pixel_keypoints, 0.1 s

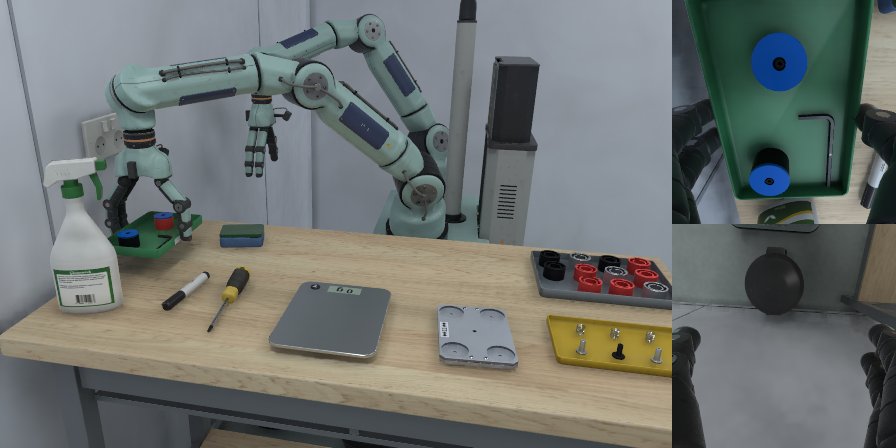R -213 -184 1678, 0 93 36, -21 35 -91, 152, tips 0 -92 177, 15 90 178, -15 90 178. L -383 10 1164, 0 93 36, 98 8 -20, 124, tips 0 76 176, 15 -70 178, -15 -70 178. Camera 496, 0 -93 -36

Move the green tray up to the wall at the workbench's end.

R426347500 L308425501344511502287504499t500477502i500519501m500519501
